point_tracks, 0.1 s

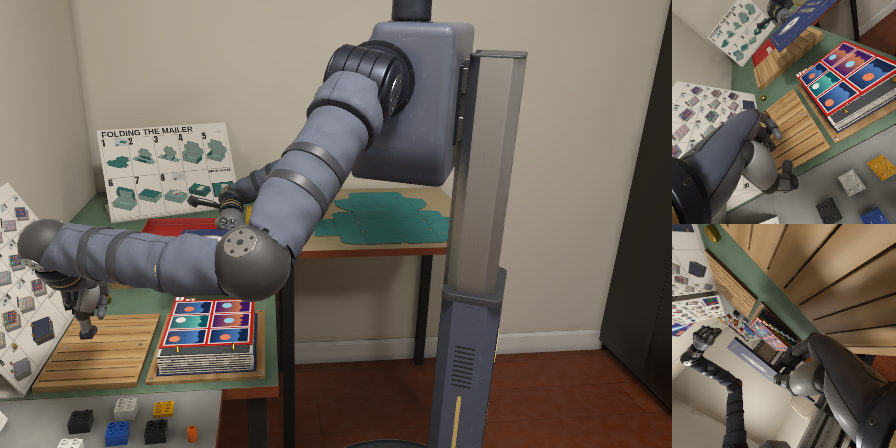R -268 15 1346, 19 -9 -98, -4 99 -10, 0, tips 17 41 125, 24 56 126, 6 55 127, -10 44 55, -22 42 51. L -402 175 947, -2 94 35, 12 35 -93, 22, tips 16 -21 107, 17 -73 108, 6 -44 74, -10 -40 66, -21 -39 60. Base. Camera 631, 2 -94 -35
0: (222.8, 232.9, 1.463)
1: (223.1, 225.1, 1.347)
2: (222.5, 233.4, 1.345)
3: (0.017, 0.041, 0.125)
4: (0.024, 0.056, 0.126)
5: (0.006, 0.055, 0.127)
6: (-0.010, 0.044, 0.055)
7: (-0.022, 0.042, 0.051)
10: (86.3, 261.8, 0.905)
11: (92.3, 333.6, 0.927)
12: (99.1, 320.6, 0.966)
13: (0.016, -0.021, 0.107)
14: (0.017, -0.073, 0.108)
15: (0.006, -0.044, 0.074)
16: (-0.010, -0.040, 0.066)
17: (-0.021, -0.039, 0.060)
base: (0.000, 0.000, 0.000)

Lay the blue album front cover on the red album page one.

0: (222.2, 234.6, 1.450)
1: (222.4, 227.9, 1.333)
2: (221.9, 236.4, 1.331)
3: (0.016, 0.060, 0.117)
4: (0.023, 0.050, 0.124)
5: (0.005, 0.048, 0.124)
7: (-0.021, 0.041, 0.052)
10: (86.4, 261.8, 0.905)
11: (92.3, 333.6, 0.927)
12: (99.1, 320.6, 0.966)
16: (-0.010, -0.040, 0.065)
